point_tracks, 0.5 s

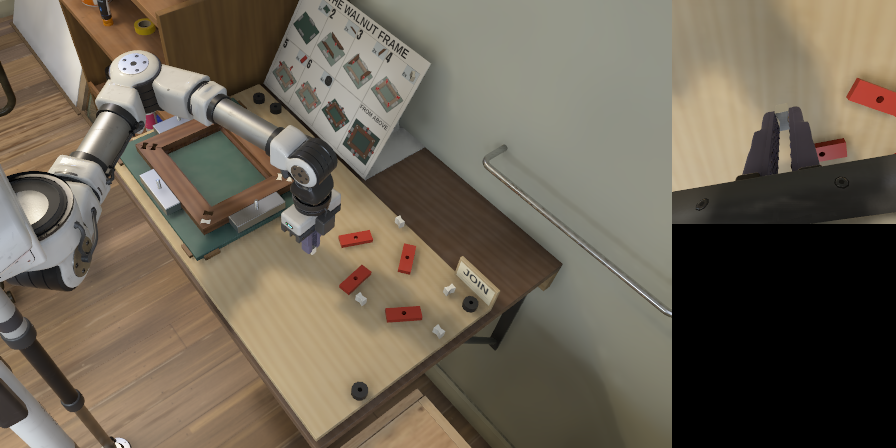R -49 38 1174, -5 62 78, 68 -55 48, 11. Base. Camera 1028, 5 -62 -78
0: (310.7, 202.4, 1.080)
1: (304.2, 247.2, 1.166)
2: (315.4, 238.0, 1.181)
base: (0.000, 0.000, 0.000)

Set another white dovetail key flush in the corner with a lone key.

0: (252.5, 171.6, 1.088)
1: (253.6, 217.5, 1.176)
2: (258.7, 210.4, 1.188)
